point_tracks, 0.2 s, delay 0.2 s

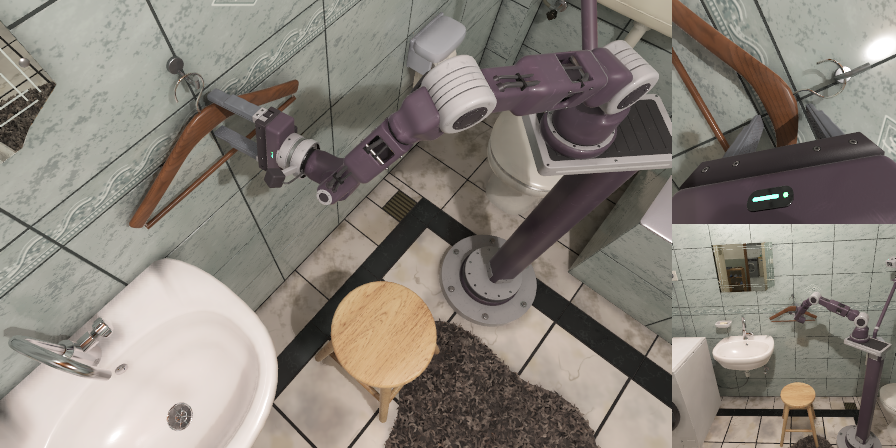R -207 -194 769, -86 -46 22, 9 -56 -82, 74. Camera 1658, -3 -41 -91
0: (274.9, 142.9, 0.743)
1: (222.8, 133.8, 0.808)
2: (215.9, 93.4, 0.731)

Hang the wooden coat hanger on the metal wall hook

0: (276.5, 143.6, 0.742)
1: (224.2, 134.7, 0.808)
2: (217.3, 93.5, 0.729)
